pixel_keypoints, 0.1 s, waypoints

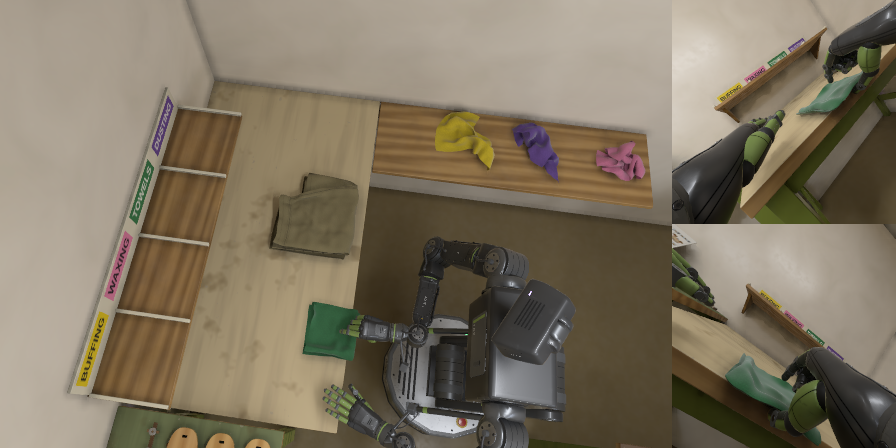R 42 360 1610, -74 14 66, -66 -35 -67, 28, tips 15 17 124, 15 77 126, 6 44 75, -10 40 66, -21 39 60. L 42 569 1554, -45 3 89, 70 63 34, 28, tips 56 -104 75, 26 -141 101, 4 -153 102, -17 -145 97, -40 -123 85. Base. Camera 2457, 1 -36 -93

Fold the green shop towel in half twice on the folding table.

R541661497515663496508659500t500500500i500500500m500500499r500500500l500500500 L532783500516770499508761501t499500500i501497496 B500500500
